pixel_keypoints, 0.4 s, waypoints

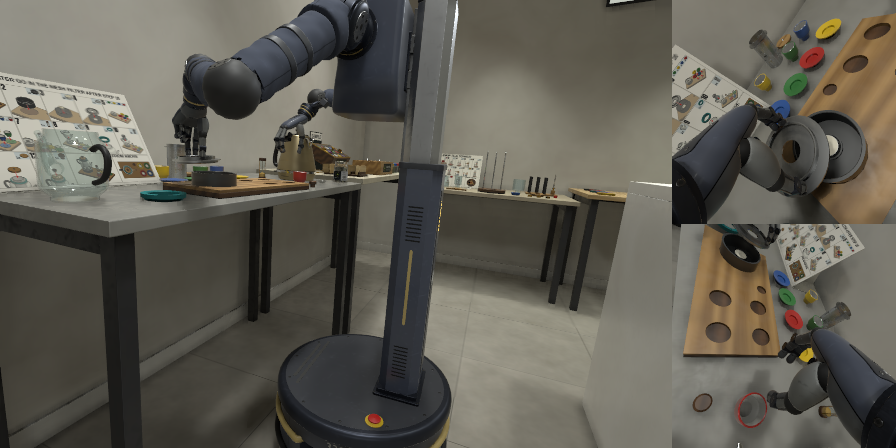R -168 -276 1371, -6 98 19, -86 4 -50, 50, tips 15 14 124, 24 79 125, 6 80 125, -10 40 66, -22 39 59. L -373 -188 989, -6 98 21, 57 20 -79, 87, tips 15 4 124, 24 -98 125, 6 -98 126, -10 -42 56, -22 -42 51. Base. Camera 931, 7 -98 -19

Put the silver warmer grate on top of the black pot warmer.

R456338500464389502444387498t500500500i500500500m500500500r500500500l500500500 L378332531383401533373398520t501481502i500509502m500508500r501500500l500500500
